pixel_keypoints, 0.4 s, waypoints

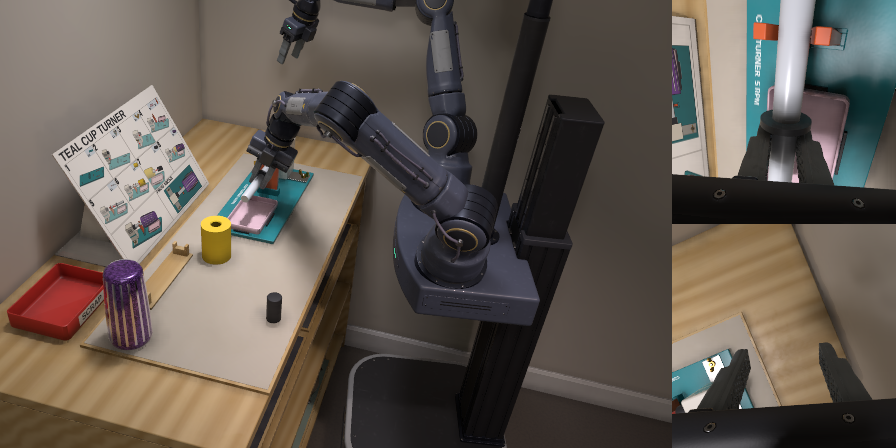R -134 -478 1777, -37 66 65, 53 -43 73, 60. L -195 -109 1573, -42 71 57, 88 48 4, 20. Base. Camera 892, 9 -83 -55

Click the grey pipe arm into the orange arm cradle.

R466193500 L441376506427434505420428506 B500500500
